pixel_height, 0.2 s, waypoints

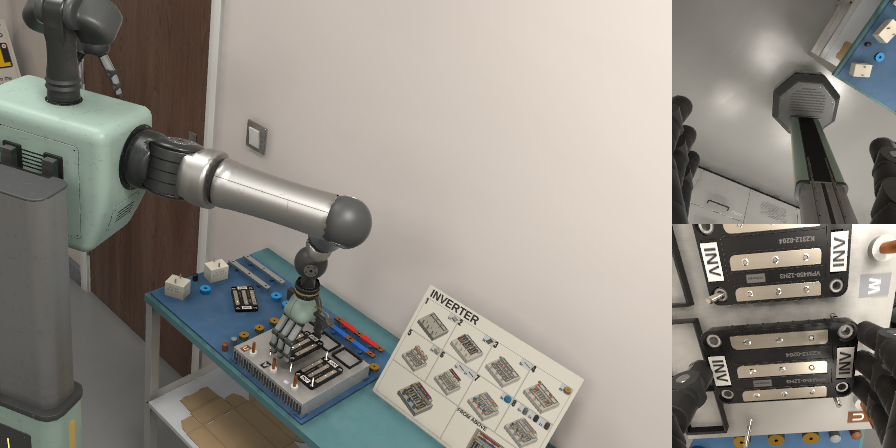R 69 1142 1427, 0 100 -1, -71 0 -71, 105, tips 0 -63 145, 23 59 147, 0 59 147, -23 59 147. L -523 692 1795, 0 100 0, 94 0 -33, 126, tips 0 76 145, 23 -74 147, 0 -74 147, -23 -74 147. Base. Camera 1239, 7 49 87, 99 -14 0

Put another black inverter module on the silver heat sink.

R298344092500500500485t500521502i500488501m500489501r500489501 L091084547500500500500 B500500500
